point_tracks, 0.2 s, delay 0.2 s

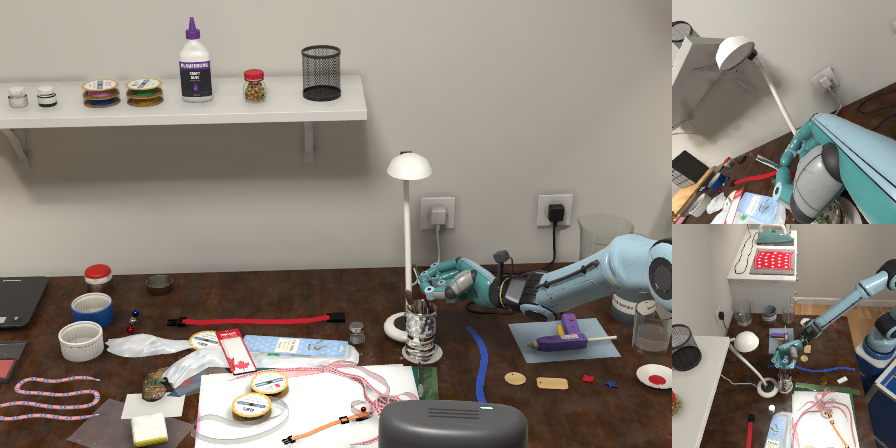R 169 126 1926, -95 25 16, 3 -44 90, 0, tips 20 45 128, 22 65 130, 8 54 75, -12 51 67, -26 49 60. Camera 1130, -1 -90 -44
0: (476.2, 270.7, 1.906)
1: (418.5, 287.7, 1.917)
2: (418.1, 282.8, 1.935)
3: (0.020, 0.045, 0.128)
4: (0.022, 0.065, 0.130)
5: (0.008, 0.054, 0.075)
6: (-0.012, 0.051, 0.067)
7: (-0.026, 0.049, 0.060)

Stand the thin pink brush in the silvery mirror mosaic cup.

0: (475.3, 283.8, 1.920)
1: (418.1, 300.7, 1.930)
2: (417.6, 295.6, 1.948)
3: (0.021, 0.052, 0.125)
4: (0.023, 0.059, 0.127)
5: (0.008, 0.053, 0.075)
7: (-0.025, 0.049, 0.060)
